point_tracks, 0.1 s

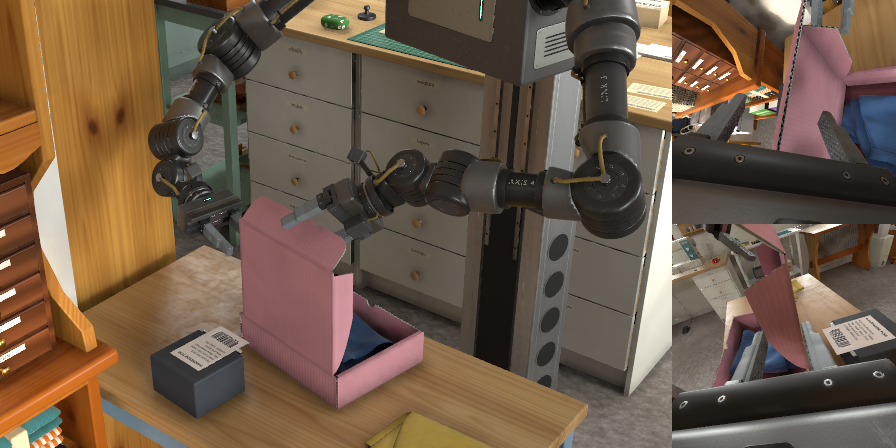R -175 35 1862, 62 58 -53, -77 31 -56, 42. L -52 18 1706, -84 44 31, 50 44 75, 88. Base. Camera 1109, 0 -88 -47
0: (201.5, 204.6, 1.926)
1: (252.1, 237.0, 1.879)
2: (223.8, 248.0, 1.845)
10: (365.7, 201.6, 1.669)
11: (320.2, 247.5, 1.746)
12: (286.1, 219.3, 1.666)
base: (0.000, 0.000, 0.000)

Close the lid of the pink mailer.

0: (201.4, 204.7, 1.926)
1: (252.0, 237.1, 1.879)
2: (223.7, 248.1, 1.845)
10: (361.5, 199.6, 1.671)
11: (320.7, 246.0, 1.754)
12: (283.6, 223.0, 1.673)
